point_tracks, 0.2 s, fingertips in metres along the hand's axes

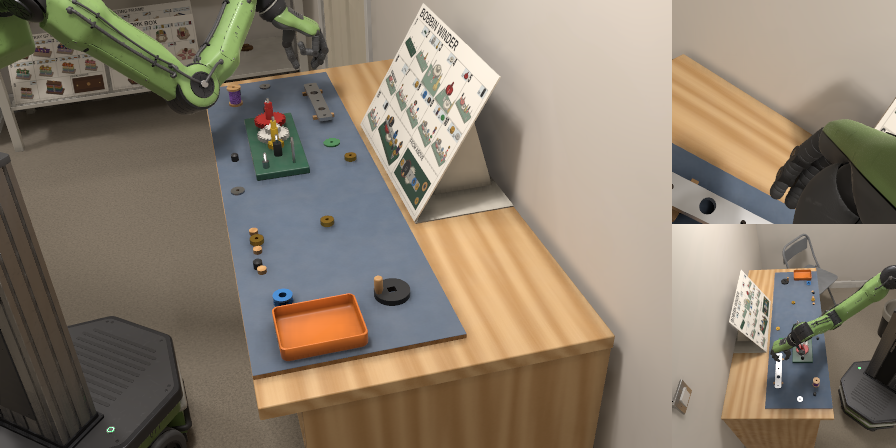R -70 -371 1753, 6 83 55, 99 -11 5, 25, tips 15 26 124, 24 66 125, 7 67 125, -10 40 66. Base. Camera 780, -6 -83 -55
0: (299.8, 10.0, 1.687)
1: (294.6, 62.5, 1.752)
2: (314.2, 60.6, 1.754)
3 thumb: (0.015, 0.026, 0.124)
4 index: (0.024, 0.066, 0.125)
5 middle: (0.007, 0.067, 0.125)
6 ring: (-0.010, 0.040, 0.066)
base: (0.000, 0.000, 0.000)

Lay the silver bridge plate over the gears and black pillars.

0: (299.8, 10.0, 1.688)
1: (294.5, 62.5, 1.752)
2: (314.3, 60.5, 1.755)
6 ring: (-0.010, 0.040, 0.065)
